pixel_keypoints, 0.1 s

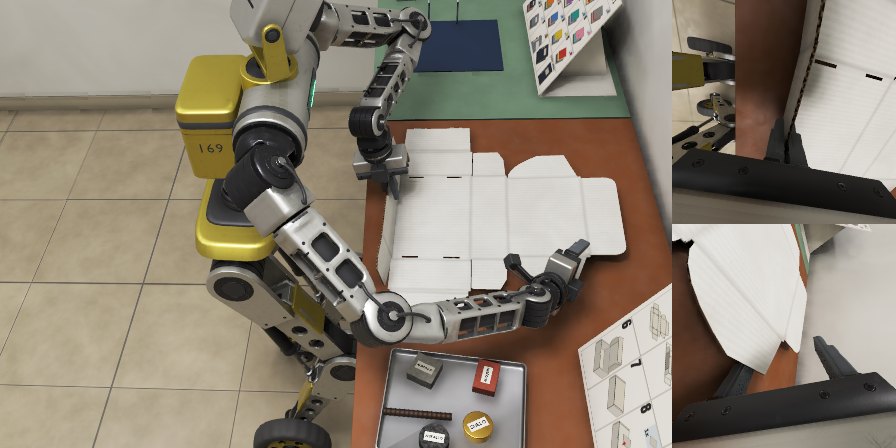R 468 78 1461, 60 -32 74, 16 -85 -50, 80. L 126 -67 1650, 30 67 68, 94 -11 -31, 3. Base. Camera 1221, -7 -67 -74

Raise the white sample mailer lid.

R713593500728587499744528501 L541395500567451497544455503 B500500500
